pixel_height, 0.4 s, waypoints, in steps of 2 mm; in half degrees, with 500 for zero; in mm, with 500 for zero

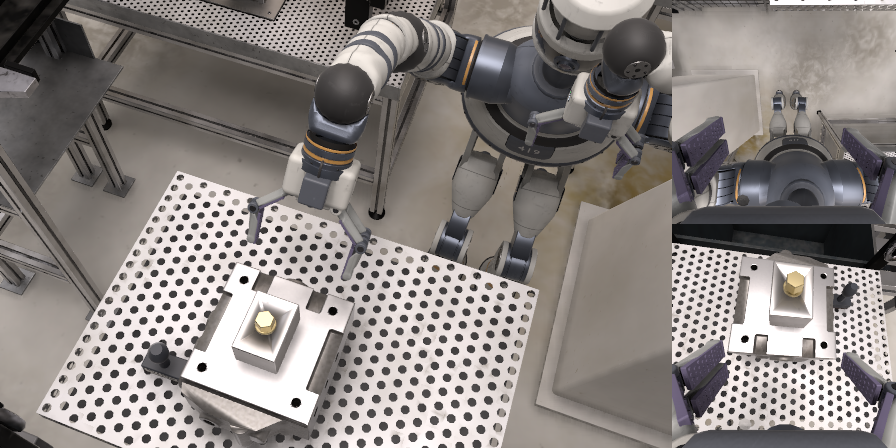R -34 813 415, -23 85 -48, -95 -10 29, 120. L 365 830 596, 2 100 5, -94 0 35, 120. Camera 1956, 1 87 50, 100 -2 0

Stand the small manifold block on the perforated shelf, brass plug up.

R286248593476506497500 L573153563
